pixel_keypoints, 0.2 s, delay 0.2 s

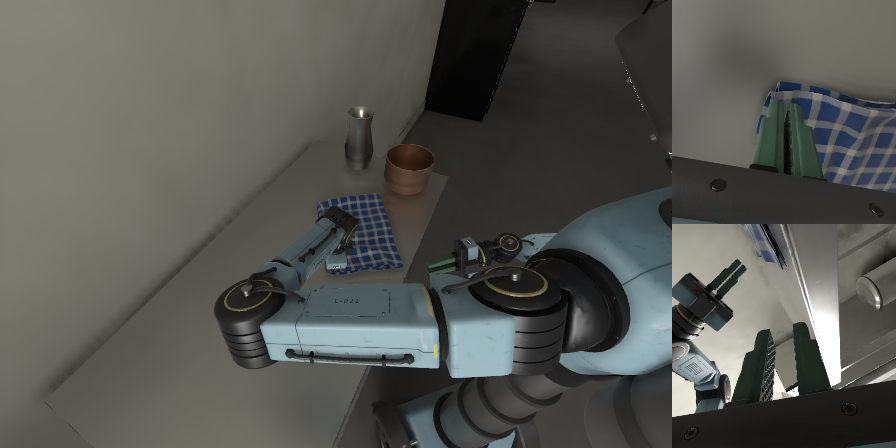R 271 123 846, -96 26 5, 25 81 54, 17. L -15 109 838, -10 51 85, -11 -86 50, 3. Camera 743, -1 -68 -73

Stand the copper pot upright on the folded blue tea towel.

R636546501594555501595569501 L498527496492548499494563494
